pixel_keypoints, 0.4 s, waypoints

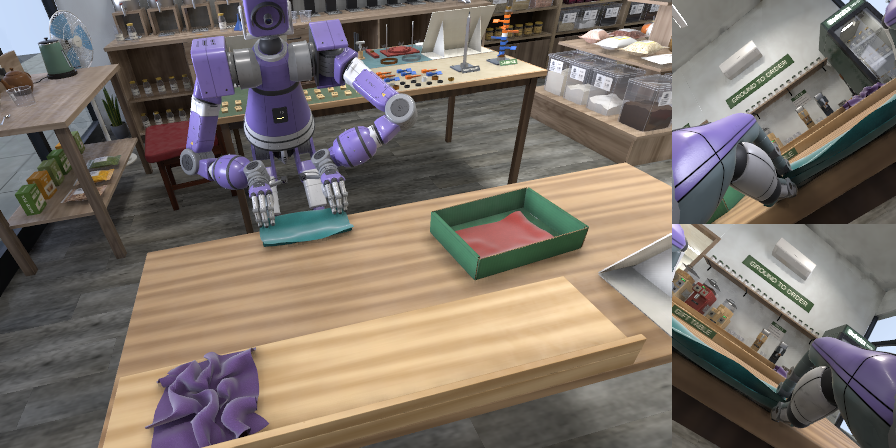R -186 -5 1159, 21 95 -25, 9 -27 -96, 0, tips 15 37 126, 21 52 126, 3 52 126, -13 47 121. L -2 -40 1186, 21 95 -24, -9 26 96, 0, tips 15 -37 125, 20 -52 126, 4 -50 126, -13 -47 122. Base. Camera 658, -7 -82 -57

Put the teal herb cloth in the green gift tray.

R426429477433490485433488485t502522492i498488495m501491496r500500500 L490412477498472485499470485t502478491i499515494m500506497r500499500
